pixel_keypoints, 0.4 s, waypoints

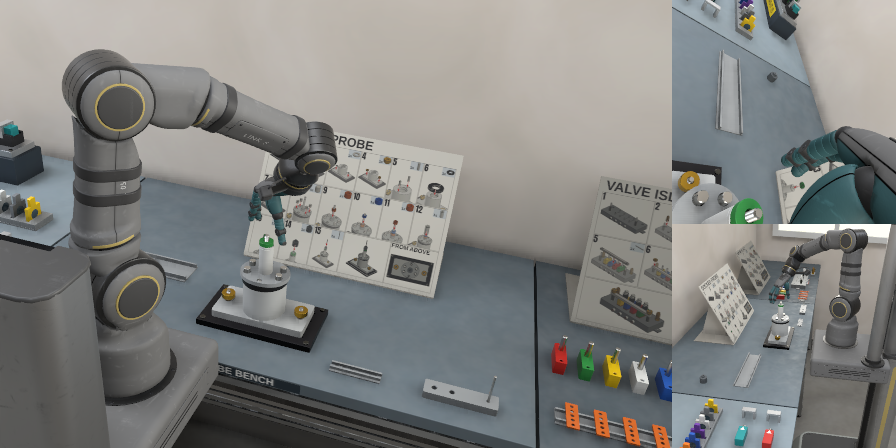R -119 5 1092, -8 87 49, -57 -44 69, 81, tips 13 -9 104, 20 88 105, 5 89 106. Base. Camera 1592, 9 -87 -48

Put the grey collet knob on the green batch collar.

R399386550407491557389465537t500517501i501484500m500482499 B500501500
